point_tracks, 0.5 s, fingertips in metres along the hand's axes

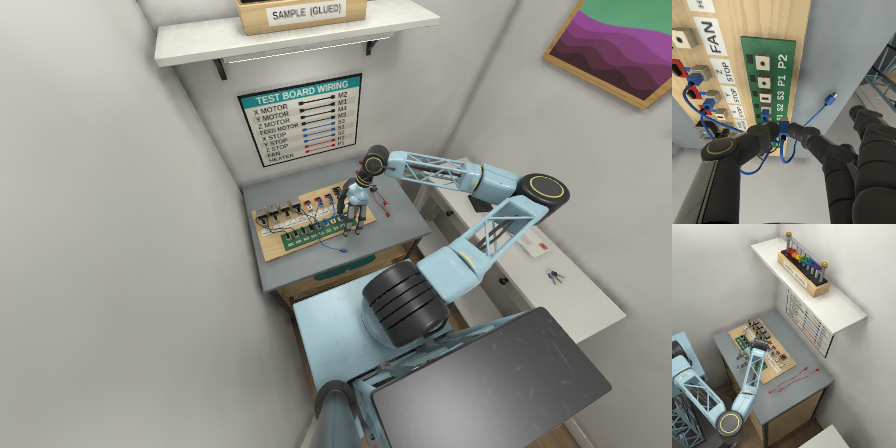R 28 -43 941, -39 62 69, 41 78 -47, 7, tips 0 -17 175, 30 94 177, 0 13 178, -30 93 176. Base. Camera 906, 0 -54 -84
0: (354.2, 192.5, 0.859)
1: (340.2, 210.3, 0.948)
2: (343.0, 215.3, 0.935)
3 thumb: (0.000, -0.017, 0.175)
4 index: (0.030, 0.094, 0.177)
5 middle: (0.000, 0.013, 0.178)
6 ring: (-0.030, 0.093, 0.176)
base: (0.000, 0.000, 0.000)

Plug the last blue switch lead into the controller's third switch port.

0: (352.9, 193.1, 0.922)
1: (336.3, 209.9, 0.997)
2: (338.0, 213.4, 0.988)
3 thumb: (0.000, -0.012, 0.173)
4 index: (0.030, 0.095, 0.177)
5 middle: (0.000, 0.002, 0.174)
